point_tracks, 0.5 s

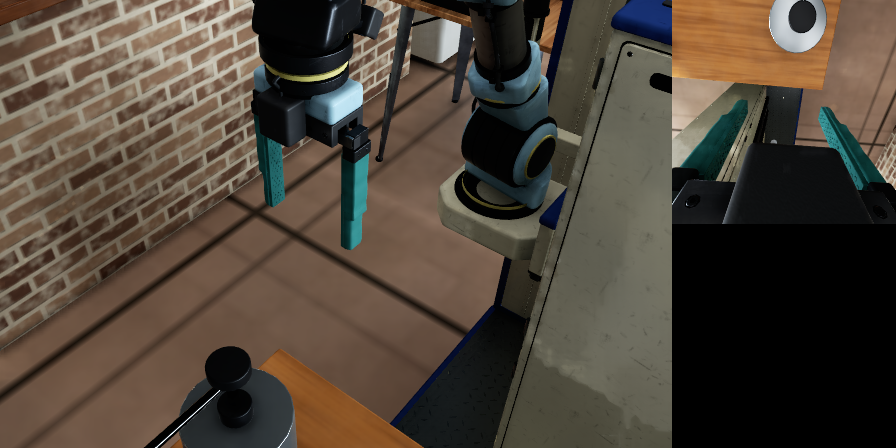R -22 -11 617, 0 75 67, -77 -42 47, 80. Camera 820, 0 -75 -67
0: (306.8, 94.7, 0.537)
1: (354.2, 235.1, 0.593)
2: (270.1, 188.7, 0.640)

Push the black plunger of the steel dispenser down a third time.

0: (320.2, 87.0, 0.541)
1: (366.4, 226.8, 0.597)
2: (281.8, 181.4, 0.645)
